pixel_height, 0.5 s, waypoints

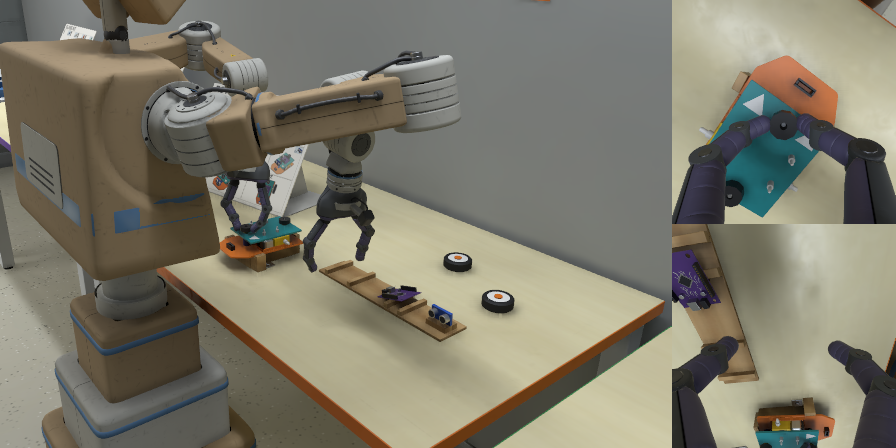R 8 508 1063, -7 99 12, -88 0 -48, 80, tips 0 -49 146, 0 48 147. L -184 531 1274, -6 98 -20, -95 0 30, 21, tips 0 19 146, 0 -19 147. Base. Camera 613, 0 38 92, 100 -1 0

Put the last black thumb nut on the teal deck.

R336258105500500500501t500500500i500500500 L245224082500500500511t500506500i500495500 B500500500
